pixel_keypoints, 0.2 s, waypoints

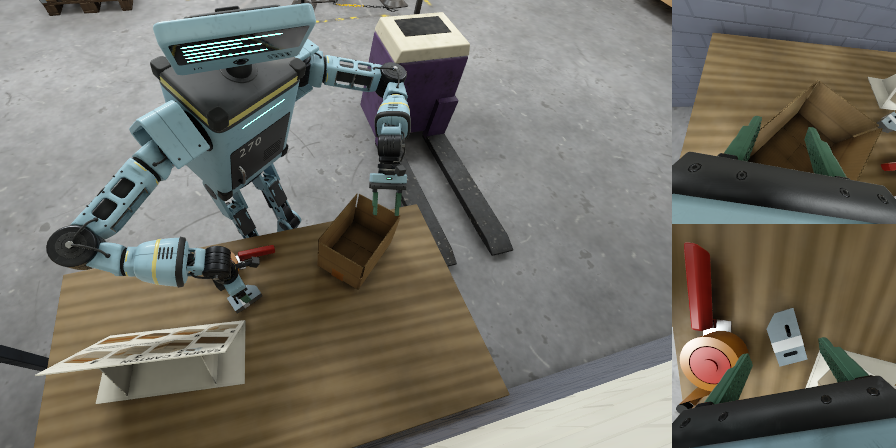R -308 202 1048, 3 48 88, 58 71 -41, 90. L 161 -39 1058, -3 99 16, -100 -3 -5, 60. Base. Camera 1115, 5 -53 -84

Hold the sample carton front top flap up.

R389577497393577497410615499 L551424500 B500500500
